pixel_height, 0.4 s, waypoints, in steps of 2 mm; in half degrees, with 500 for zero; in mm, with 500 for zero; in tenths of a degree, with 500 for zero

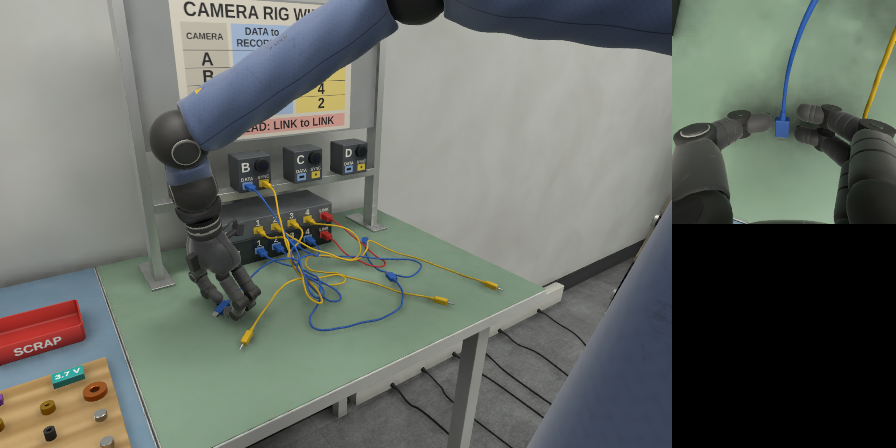R -209 487 752, 9 98 18, 81 3 -58, 27, tips 0 -26 159, 15 24 160, -15 24 160. Base. Camera 1296, 1 38 93, 100 -2 0

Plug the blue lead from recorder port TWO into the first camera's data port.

R226304406502498495490t500506500i500495500m500495500 B500500500
